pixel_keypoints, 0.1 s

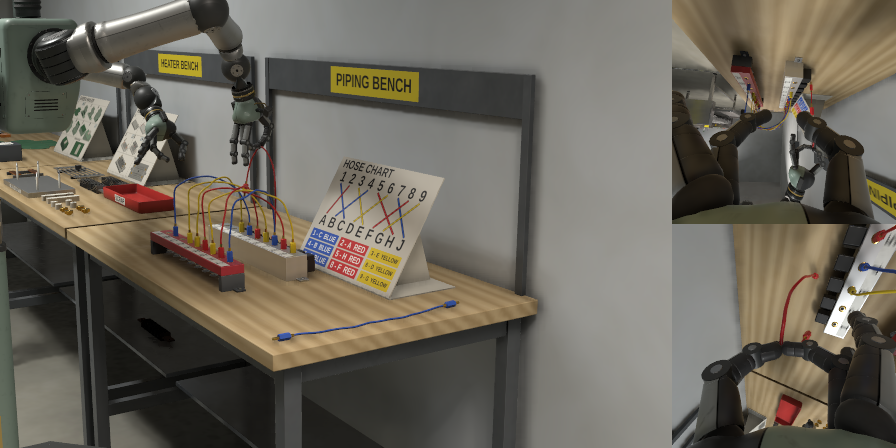R -207 -208 2554, 23 87 44, -64 48 -60, 0, tips 0 -11 129, 23 77 145, 0 5 131, -23 78 145. L -474 -196 2734, 42 78 -45, 82 -12 55, 28, tips 0 24 145, 23 -103 129, 0 -22 146, -23 -102 129. Base. Camera 608, 0 -98 -21

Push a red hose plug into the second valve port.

R411320499427377500420384498t500504498i500501500m500494496r500500500 L335366490354412490342414492t500500500i500500500m500500500 B500500500
